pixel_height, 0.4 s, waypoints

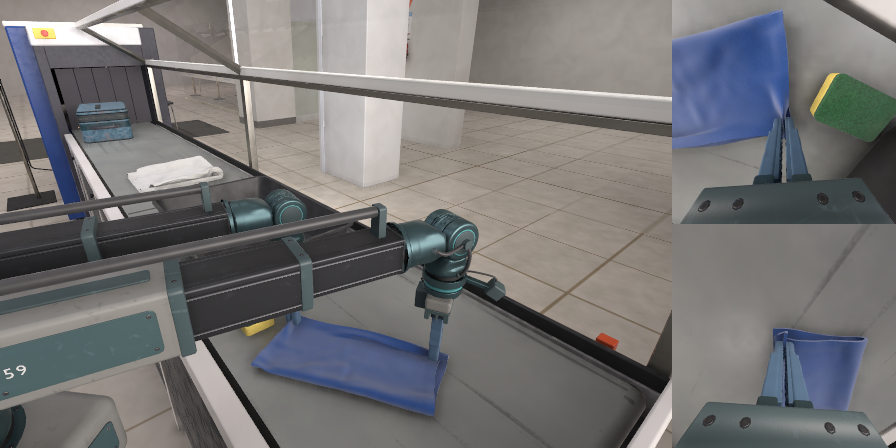R 174 503 526, 0 100 0, -40 0 -92, 3. L -93 502 626, 1 100 0, -91 0 41, 4. Camera 529, 0 42 91, 100 1 0

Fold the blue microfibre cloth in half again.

R434347033500500500497 L292313033500500500496
